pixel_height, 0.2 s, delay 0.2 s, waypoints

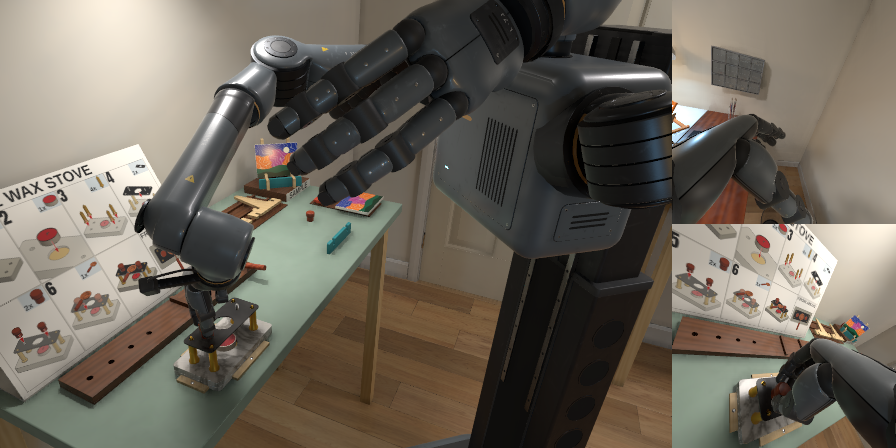R -192 471 579, 0 100 0, -43 0 90, 16, tips 16 31 123, 25 64 124, 6 64 124, -14 43 57. L -5 78 314, -78 61 14, 22 5 98, 96, tips 17 13 122, 29 -106 123, 6 -107 125, -18 -107 121. Base. Camera 563, 1 45 89, 100 -3 0

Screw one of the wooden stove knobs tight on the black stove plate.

R203322091499606500486t502511497i500495498m500495498r500500500 L325117485500500499500t500500500i500500500m500500500r500500500 B501500500
